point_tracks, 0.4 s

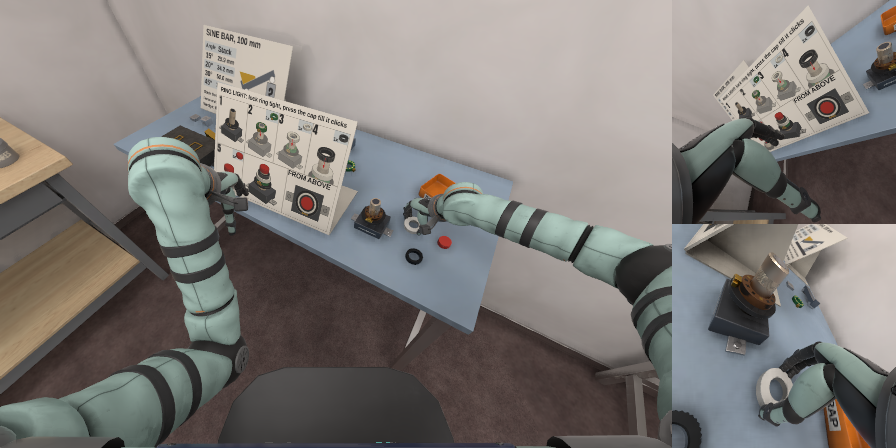R 217 -1 741, 0 61 79, -36 -74 57, 46, tips 13 10 105, 18 68 105, 4 69 105. L -194 -28 524, 0 61 79, 0 79 -61, 81, tips 13 10 103, 18 -89 104, 3 -90 105. Base. Head 0 50. Camera 1462, 0 -61 -79
0: (423.8, 192.6, 0.647)
1: (419.0, 231.7, 0.722)
2: (406.4, 214.2, 0.760)
3: (0.013, 0.010, 0.105)
4: (0.018, 0.068, 0.105)
5: (0.004, 0.069, 0.105)
10: (215.0, 160.5, 0.429)
11: (230.7, 229.5, 0.493)
12: (242.2, 190.7, 0.555)
13: (0.013, 0.010, 0.103)
14: (0.018, -0.089, 0.104)
15: (0.003, -0.090, 0.105)
base: (0.000, 0.000, 0.000)
head: (-0.002, 0.873)

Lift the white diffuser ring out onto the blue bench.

0: (423.4, 193.7, 0.650)
1: (417.3, 230.5, 0.730)
2: (407.5, 216.9, 0.759)
3: (0.013, 0.027, 0.103)
4: (0.017, 0.057, 0.104)
5: (0.003, 0.063, 0.104)
10: (214.8, 160.6, 0.429)
11: (230.6, 229.5, 0.493)
12: (242.1, 190.8, 0.554)
